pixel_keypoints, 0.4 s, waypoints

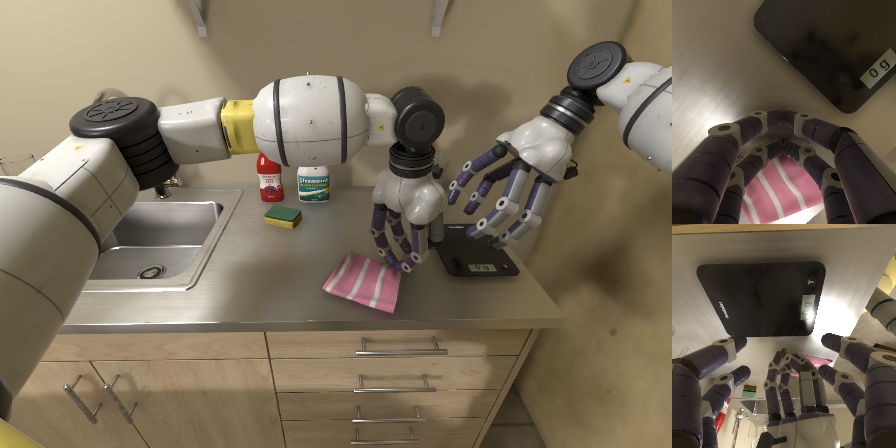R 316 -15 717, -47 74 47, 0 54 -84, 120, tips 30 -72 235, 29 73 235, -29 72 235, -29 -72 235. L 165 73 756, 9 77 63, 67 42 -61, 0, tips 29 9 236, 29 -11 236, -29 -12 235, -29 10 235. Camera 1408, 0 -84 -54

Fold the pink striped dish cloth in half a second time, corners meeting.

R674425500624466504649515496t500500500i500500500m500500500r500500500 L568473488568536490561530490t500501498i500503496m500501497r500500497
